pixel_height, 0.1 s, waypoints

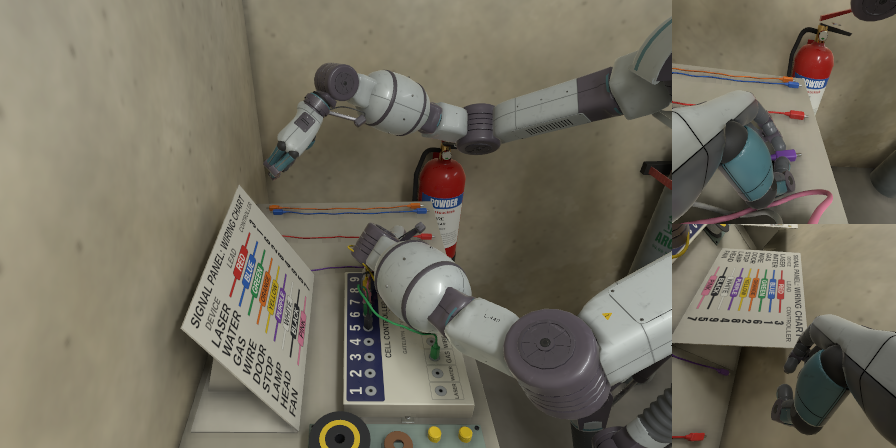R -155 514 978, -54 83 13, -36 -10 -93, 8, tips 24 38 133, 26 79 136, 9 54 93. L 191 761 940, 61 78 14, 22 0 -98, 1, tips 24 -43 133, 27 -72 136, 9 -55 79. Base. Camera 761, -2 56 83, 100 3 0

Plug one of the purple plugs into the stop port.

R276172246t500500500i500500500m500500500 L418260000500501500499t501495498i500505498m500500500 B500500500
